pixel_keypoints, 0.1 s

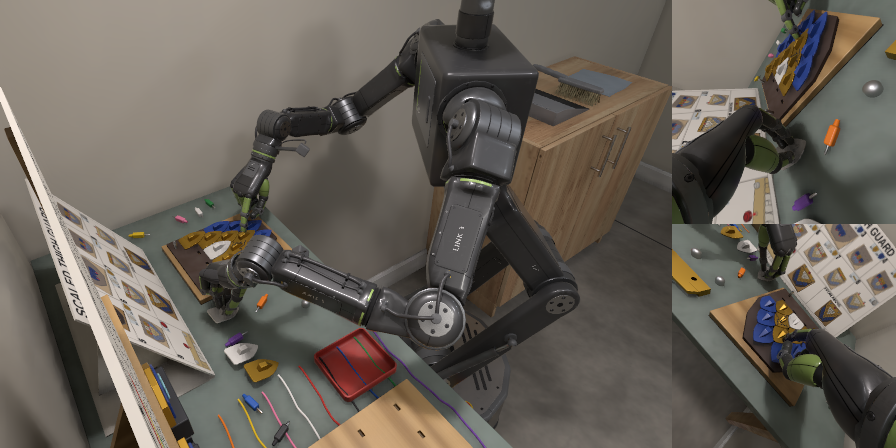R -195 -22 1177, 0 80 60, -57 49 -66, 0, tips 33 78 94, 29 109 122, 5 40 64, -10 37 59, -22 38 55. L -222 163 962, -24 83 50, 59 53 -60, 7, tips 14 -34 125, 24 -55 126, 7 -57 126, -10 -43 56, -22 -42 51. Base. Camera 753, -2 -78 -63

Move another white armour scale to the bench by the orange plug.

R416428504424486506419491506t500500500i500493502m500500500r500500500l500500500 L397544495393623493385607498t500505499i500493499m500494499r500501502l500501502 B500500500
